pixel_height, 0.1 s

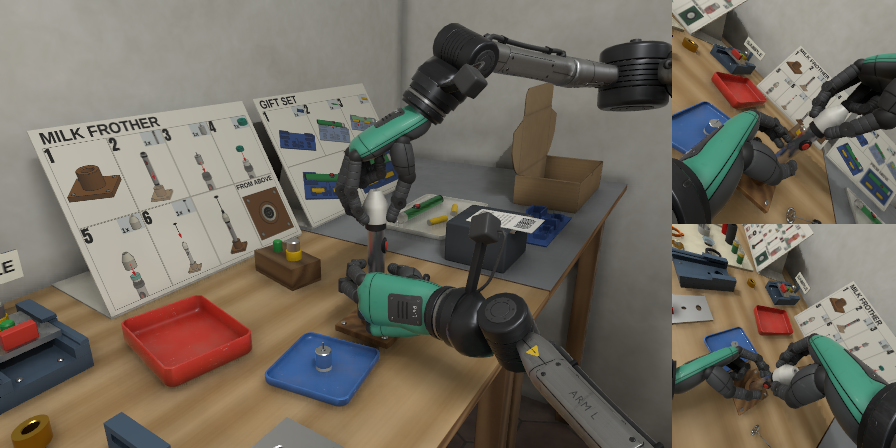R 49 213 632, -1 100 0, -100 -1 -2, 22, tips 17 30 124, 24 65 125, 6 69 126, -10 43 56, -22 42 51. L 49 294 627, -6 17 98, 100 0 6, 27, tips 16 -26 124, 24 -68 125, 6 -68 125, -10 -40 66, -21 -39 60. Base. Camera 383, -1 34 94, 100 2 0

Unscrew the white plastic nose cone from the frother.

R377212168500511500485t501529489i498486495m499483493r500500500l500500500 L377270089500500500501t500500500i500500500m500500500r500501499l500500499
